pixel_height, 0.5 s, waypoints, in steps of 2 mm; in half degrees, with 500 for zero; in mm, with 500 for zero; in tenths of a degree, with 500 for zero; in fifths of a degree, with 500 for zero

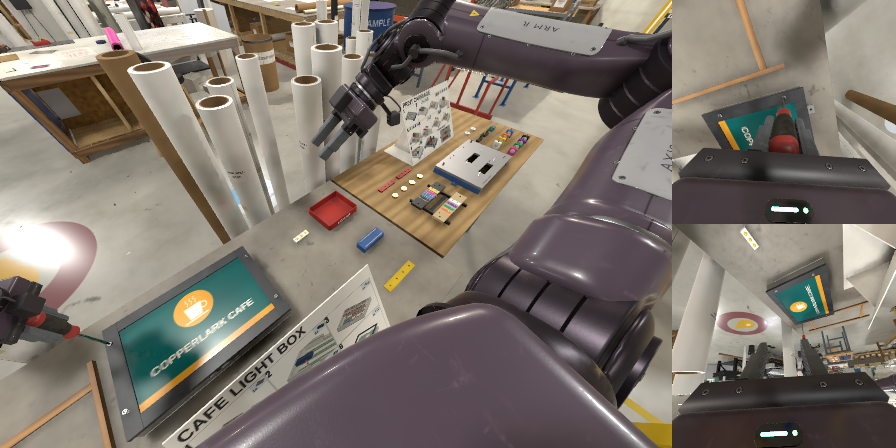R -31 270 440, -67 71 -23, 32 0 -95, 47. L -578 493 128, 0 100 0, -37 0 93, 29. Base. Head -32 50. Camera 1580, 0 77 64, 100 0 0

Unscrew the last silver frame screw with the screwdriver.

R320146655500500500500 L054327542501380500471 B500500500
